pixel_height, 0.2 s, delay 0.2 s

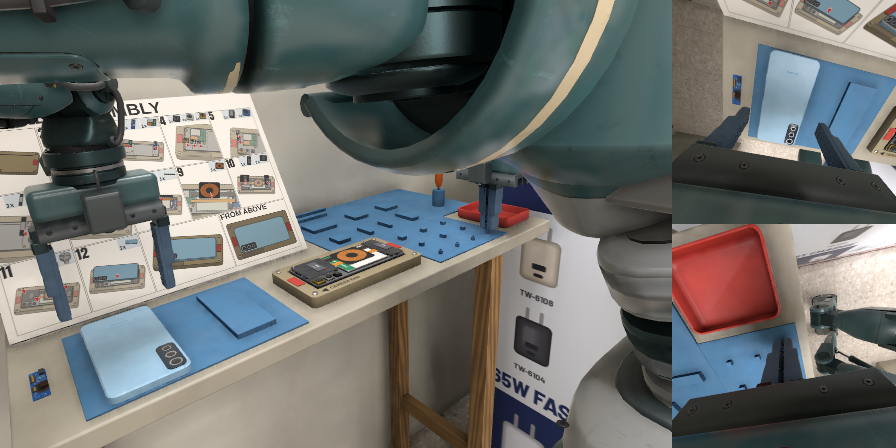R 253 249 720, 0 100 0, 61 0 -79, 3. L -244 197 414, 0 100 0, 80 0 61, 92. Base. Camera 271, -2 31 95, 100 6 0

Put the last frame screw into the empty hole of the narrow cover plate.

R487215032500500500497
